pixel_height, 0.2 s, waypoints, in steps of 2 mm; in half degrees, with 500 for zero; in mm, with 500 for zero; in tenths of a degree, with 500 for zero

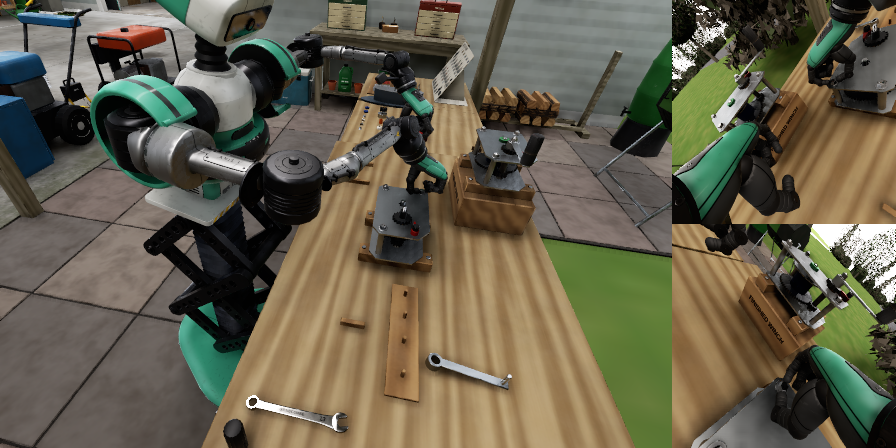R 255 487 753, 0 100 0, 97 0 25, 6, tips 19 31 106, 18 61 107, 6 44 76, -10 41 68, -21 40 61. L 258 424 978, 0 100 0, -76 0 65, 21, tips 17 -22 107, 17 -72 108, 6 -44 74, -10 -40 66, -22 -39 59. Base. Camera 1447, 3 62 78, 100 -5 0

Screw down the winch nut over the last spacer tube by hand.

R421194480500500500506t498497500i501505501m500500499r500500499l500500500 L412136512500500500499t500500500i500501500m500500500r500500500l500500499 B500500500
